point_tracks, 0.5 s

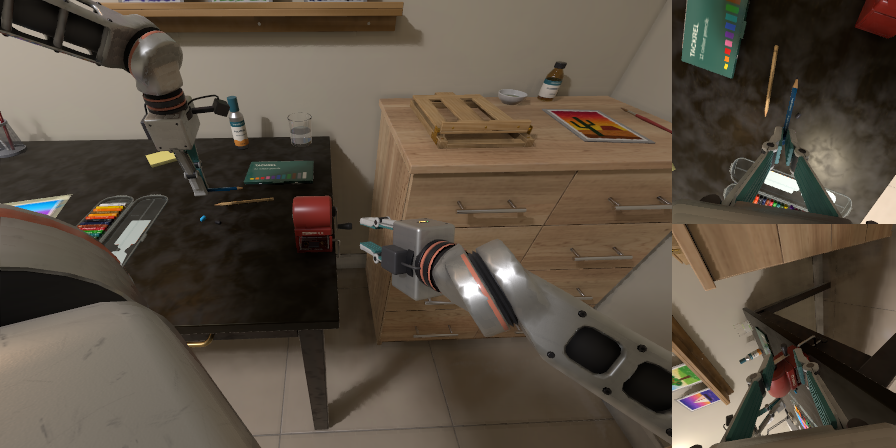R 63 20 537, -37 -17 91, 1 98 19, 35. L -299 -82 637, -3 69 72, 16 72 -68, 6. Camera 447, 0 -76 -65
0: (408.0, 250.5, 0.427)
1: (369.3, 219.4, 0.531)
2: (369.0, 248.2, 0.542)
10: (179.6, 136.1, 0.550)
11: (198.2, 189.3, 0.628)
12: (200.1, 181.9, 0.646)

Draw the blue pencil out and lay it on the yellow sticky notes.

0: (408.4, 250.3, 0.426)
1: (369.4, 219.3, 0.530)
2: (369.2, 248.3, 0.540)
10: (148.9, 123.4, 0.620)
11: (168.7, 168.9, 0.709)
12: (169.2, 163.5, 0.720)
